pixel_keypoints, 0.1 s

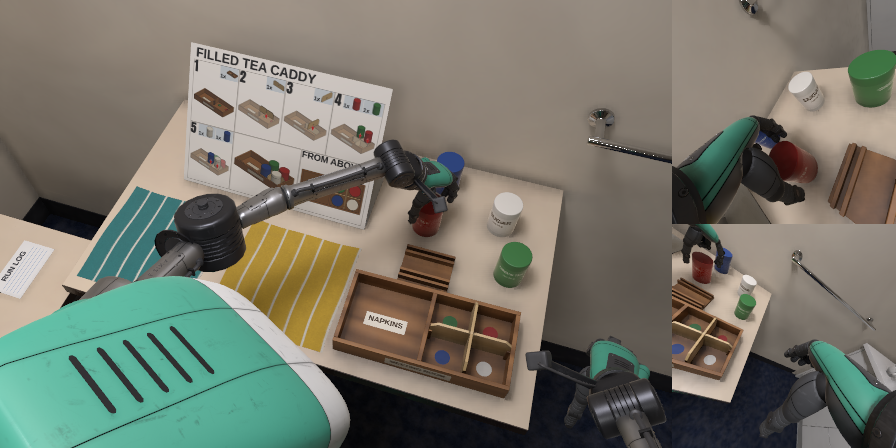R 363 236 900, 0 57 82, 51 -71 49, 96, tips 15 -12 123, 21 106 124, 4 106 125, -13 107 122, -28 104 102. L 191 -35 1237, 0 57 82, -79 50 -34, 80, tips 15 1 125, 24 -94 125, 6 -94 125, -10 -41 66, -21 -39 59. Base. Camera 1072, 0 -57 -82

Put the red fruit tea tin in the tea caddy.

R775690500 L601416500576490501610456499t500498500i500505500m500504500r500500500l500500500
